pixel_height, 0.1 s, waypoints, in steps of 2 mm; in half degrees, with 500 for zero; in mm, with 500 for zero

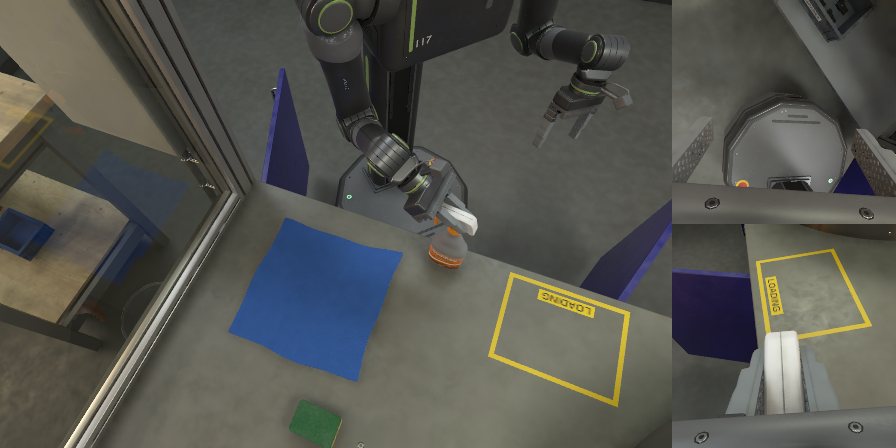R 188 764 391, 71 57 -41, -50 0 -87, 24. L 459 842 649, -17 95 -27, -89 -27 -38, 110. Camera 1666, -8 88 46, 100 9 0

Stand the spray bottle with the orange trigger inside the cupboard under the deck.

R465212463500500500476 L556136412499500501500
